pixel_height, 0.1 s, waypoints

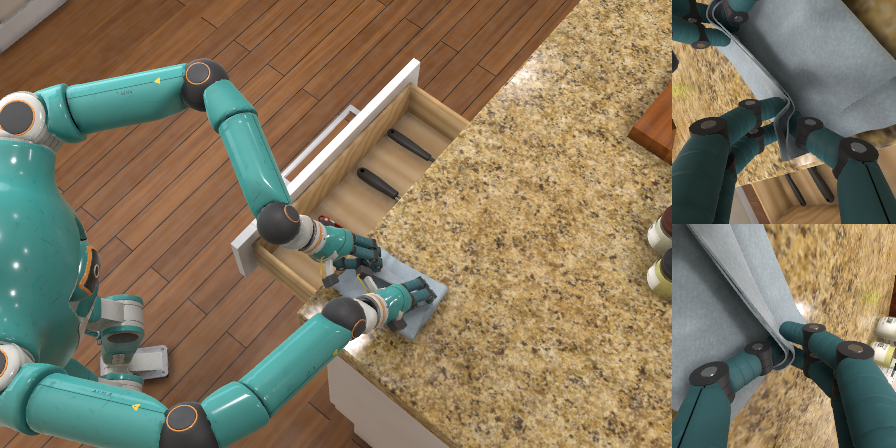R 142 1347 492, 61 68 41, 58 -73 35, 0, tips 0 -7 145, 12 5 146, -12 6 147. L 50 1346 559, 67 74 0, -74 67 -6, 0, tips 0 7 145, 12 -7 146, -12 -6 147. Camera 1591, -1 90 43, 100 1 0

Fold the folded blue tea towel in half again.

R422294249500500500537t500480501i500521500m500520499 L371261248500500500535t500520500i500482500m500481499
